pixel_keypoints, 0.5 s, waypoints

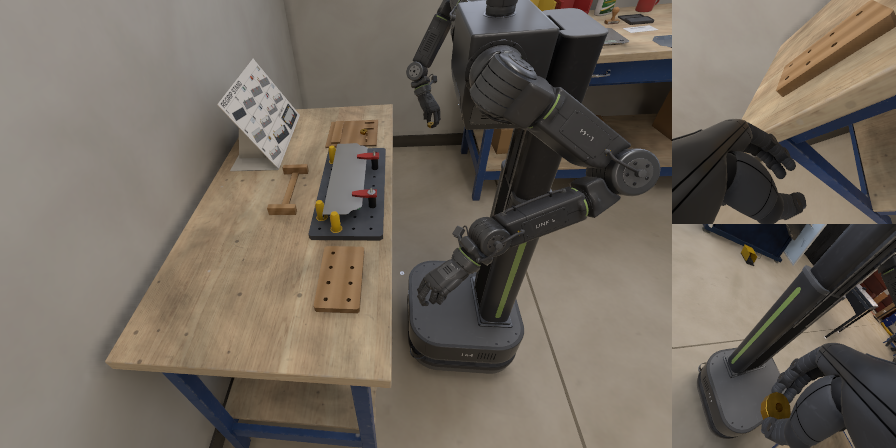R 380 -401 1441, 11 72 68, 40 60 -70, 22, tips 13 21 104, 20 55 105, 5 56 105, -8 36 47, -18 35 43. L 228 177 868, -5 78 63, 92 -21 33, 22, tips 13 -22 104, 20 -57 105, 5 -57 105, -8 -34 55, -18 -33 50. Base. Camera 1593, -11 -73 -68

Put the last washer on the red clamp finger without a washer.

R562265478561309476563313482t501513496i499494499m500494498r500499500l500500500 L605555499600606498587612501t500500500i500501500m500500500r500500500l500500499 B500500500
